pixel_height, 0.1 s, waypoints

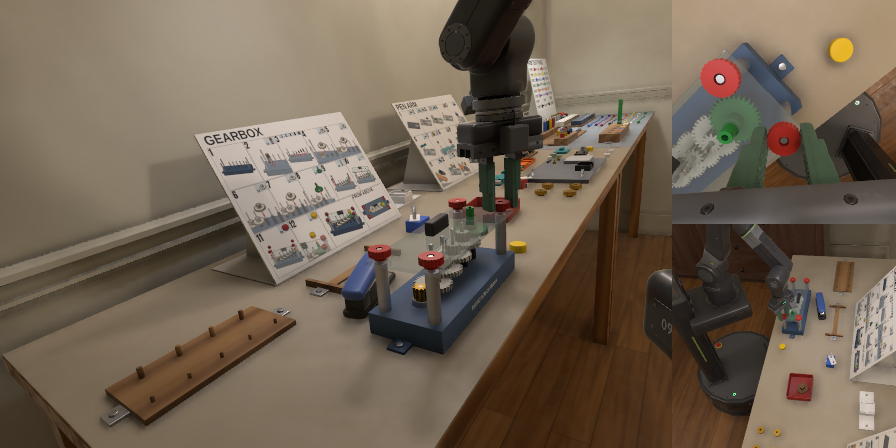R 229 172 613, 0 100 0, 97 0 24, 27. Base. Camera 287, -3 28 96, 99 12 0

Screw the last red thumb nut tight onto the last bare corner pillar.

R499200115500497500488 B501501500
